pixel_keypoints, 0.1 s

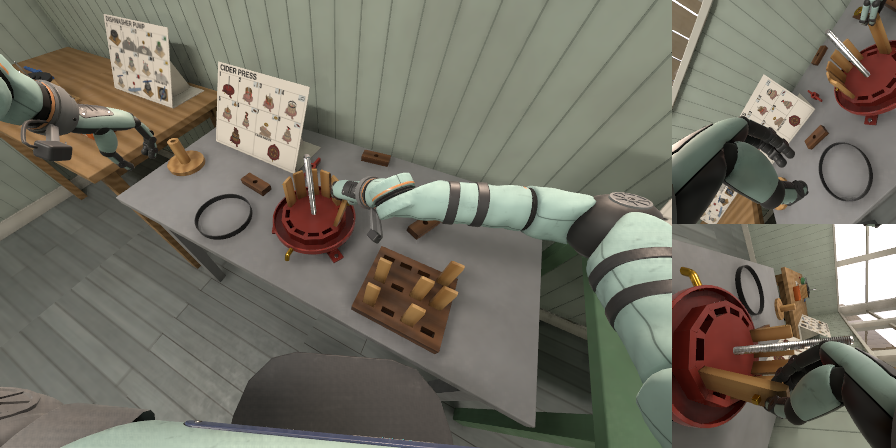R 26 -67 608, 9 5 99, -90 -41 10, 7, tips 13 29 104, 20 49 105, 6 48 105. L -353 -118 433, -18 51 84, -44 72 -53, 27, tips 13 -20 104, 20 -59 105, 5 -59 105. Base. Camera 645, -1 -59 -81

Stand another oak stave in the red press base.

R490443508506459501499456504t501516494i499493498m499492496 L259304502292411505313390498t500500500i500500500 B500500500
